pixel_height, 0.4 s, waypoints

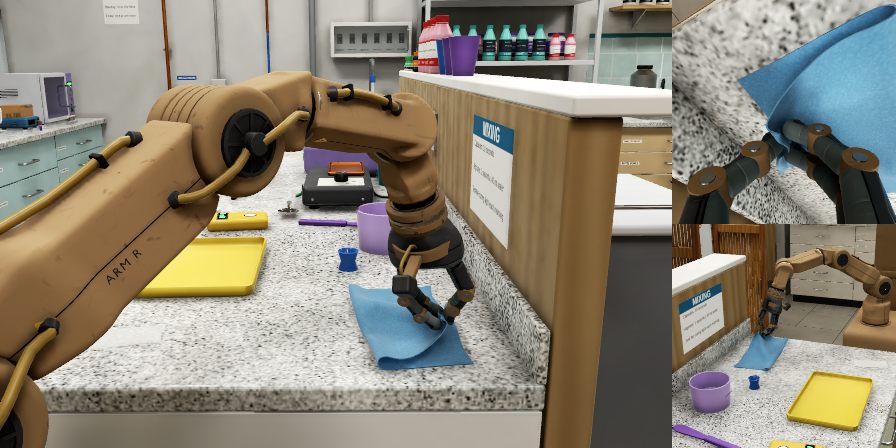R 115 273 659, 25 93 28, -92 14 37, 0, tips 0 -7 122, 10 6 122, -10 6 122. Camera 320, 0 25 97, 100 1 0

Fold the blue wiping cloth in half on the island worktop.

R443334024502525510501t500502500i500498499m500499499
